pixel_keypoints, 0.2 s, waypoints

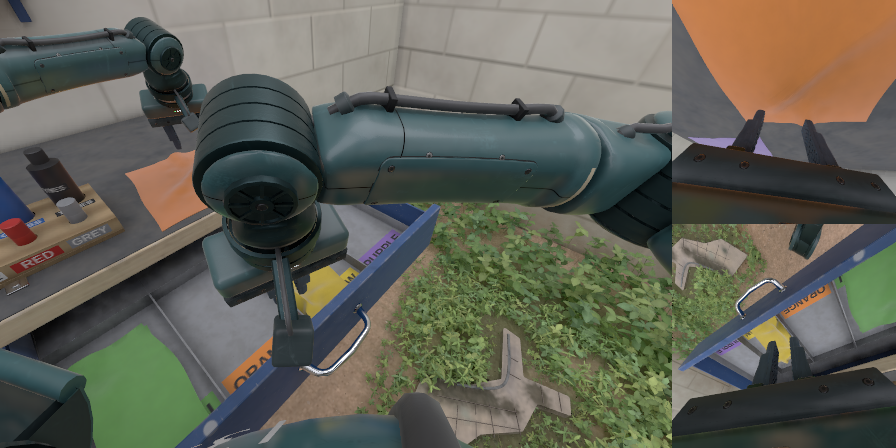R -55 74 330, -7 54 84, -89 35 -29, 17. L -310 -182 619, -17 41 90, -92 26 -29, 53. Base. Head 14 41. Camera 1175, 0 -75 -66

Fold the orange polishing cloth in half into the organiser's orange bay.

R441516500 L338306498334381486369369499 B500500500
